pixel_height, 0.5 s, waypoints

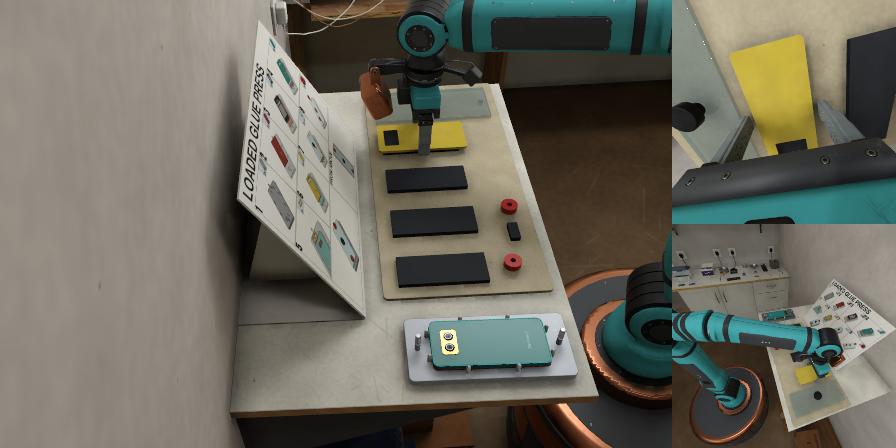R 117 804 989, 0 100 0, 3 0 -100, 86. Camera 832, -4 73 69, 100 5 0

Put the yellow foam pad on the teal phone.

R420132027501500500485
